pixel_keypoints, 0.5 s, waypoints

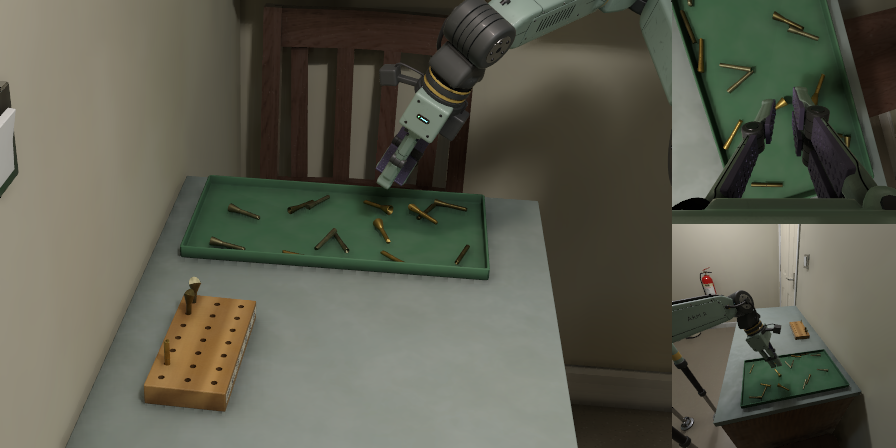R 78 -73 1561, -42 69 59, 37 -46 81, 17. Base. Camera 790, 4 -87 -49

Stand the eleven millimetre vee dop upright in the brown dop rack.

R604327537575440536589426533 B500500500
